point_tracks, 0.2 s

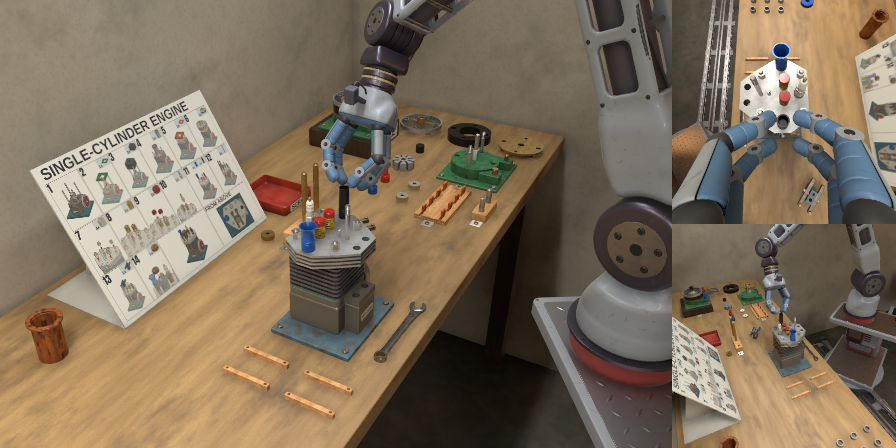R 22 -75 1135, -29 95 6, -86 -29 41, 17, tips 19 -15 147, 18 18 146, -18 18 146, -18 -16 147. Base. Camera 761, 0 -86 -52
0: (369.7, 106.6, 1.128)
1: (358.1, 180.2, 1.128)
2: (338.3, 174.2, 1.143)
3: (0.019, -0.015, 0.147)
4: (0.018, 0.018, 0.146)
5: (-0.018, 0.018, 0.146)
6: (-0.018, -0.016, 0.147)
base: (0.000, 0.000, 0.000)

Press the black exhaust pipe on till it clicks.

0: (369.7, 106.7, 1.128)
1: (356.1, 179.7, 1.129)
2: (340.3, 174.9, 1.141)
3: (0.019, -0.010, 0.147)
4: (0.018, 0.014, 0.146)
5: (-0.018, 0.014, 0.146)
6: (-0.018, -0.011, 0.147)
